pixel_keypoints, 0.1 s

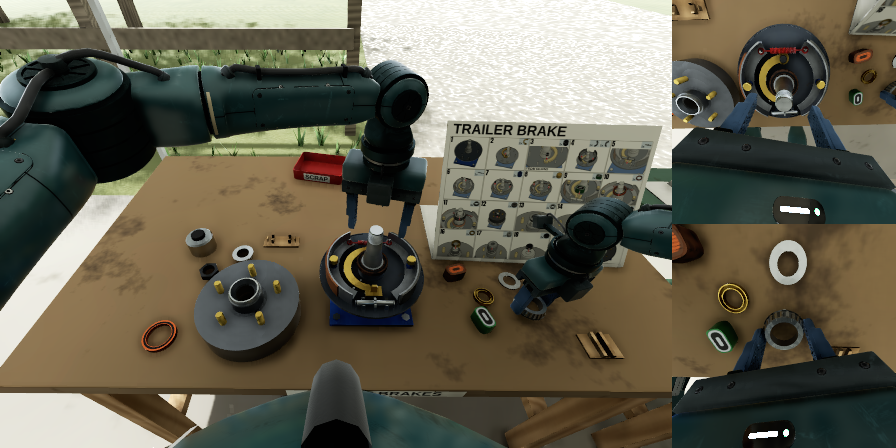R 371 149 565, 0 72 70, 97 -18 18, 53. L 68 0 491, 0 72 70, 97 18 -19, 72. Base. Head 0 44. Camera 1338, 0 -72 -70

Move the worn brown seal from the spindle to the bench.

R721567524676628523703617519 L545436559 B500500500
